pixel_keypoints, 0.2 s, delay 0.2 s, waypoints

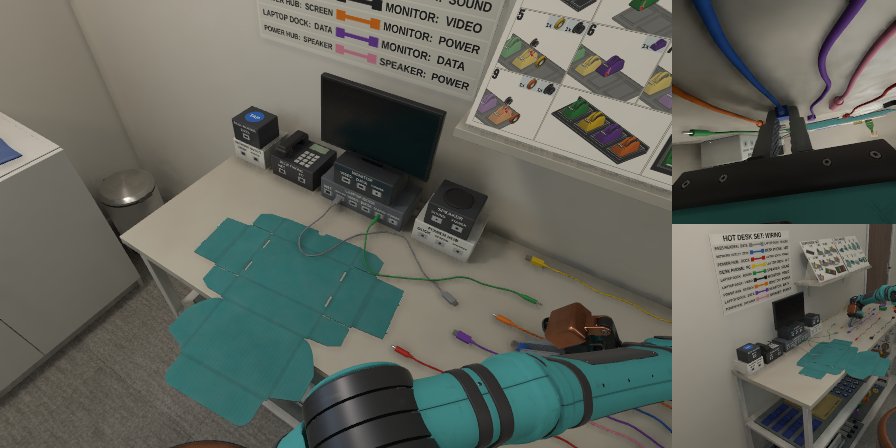R 389 252 762, -66 12 74, -55 60 -59, 14. Camera 1555, 3 -68 -73

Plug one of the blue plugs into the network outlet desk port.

R759683488690665484687677495
